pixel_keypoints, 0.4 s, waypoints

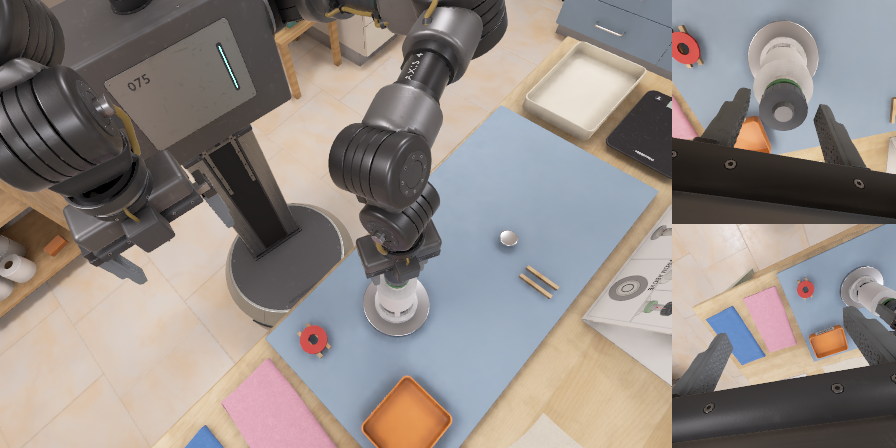R -185 25 477, 12 45 88, 81 -56 17, 110. L 100 76 653, 12 44 89, 95 -31 2, 64. Base. Camera 840, -12 -45 -88

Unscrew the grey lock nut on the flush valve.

R286451500297576500392485500 L561523499586575484535560515
